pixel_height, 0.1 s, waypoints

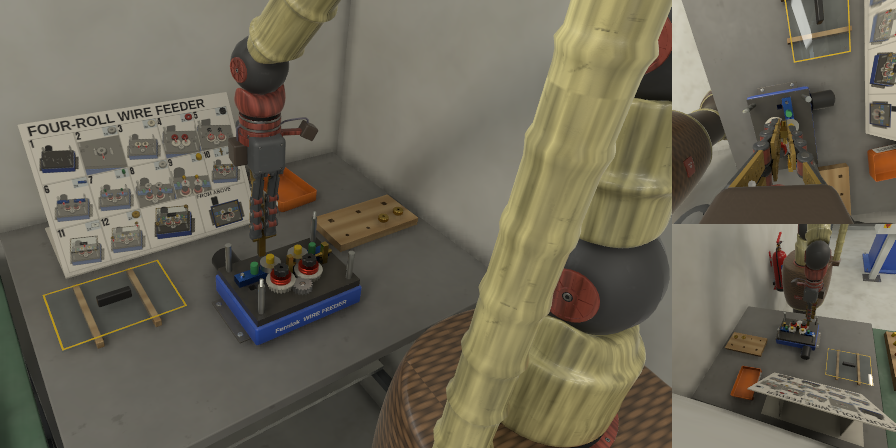R -87 533 756, 0 100 1, -45 0 89, 11. Base. Camera 726, 5 57 82, 100 -8 0

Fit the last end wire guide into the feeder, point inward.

R250250147499488501489 B500500500
